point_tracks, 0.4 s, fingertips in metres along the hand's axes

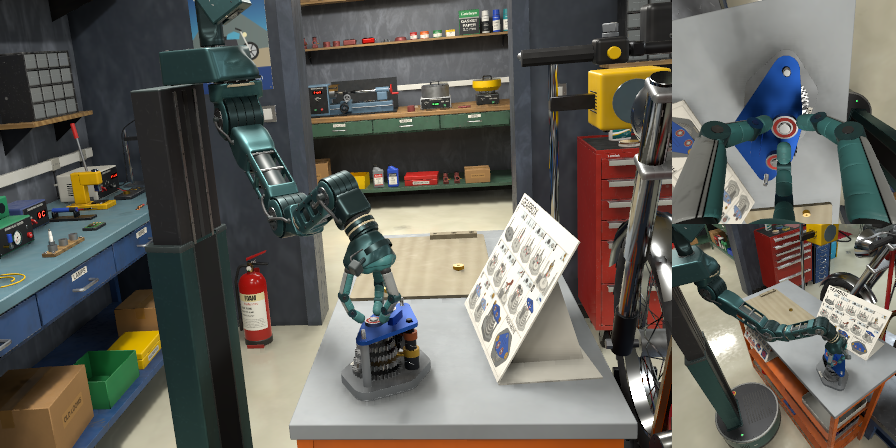R 72 170 1370, 9 97 24, -67 -12 73, 33, tips 0 -24 151, 22 13 152, -22 13 151. Base. Camera 633, -9 -97 -24
0: (368.1, 251.9, 1.341)
1: (383.1, 315.6, 1.350)
2: (363.0, 309.6, 1.389)
3 thumb: (0.000, -0.024, 0.151)
4 index: (0.022, 0.013, 0.152)
5 middle: (-0.022, 0.013, 0.151)
base: (0.000, 0.000, 0.000)

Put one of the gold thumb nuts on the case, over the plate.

0: (366.8, 246.8, 1.339)
1: (382.6, 310.9, 1.347)
2: (361.0, 304.6, 1.389)
3 thumb: (0.000, -0.027, 0.153)
4 index: (0.023, 0.014, 0.153)
5 middle: (-0.024, 0.014, 0.152)
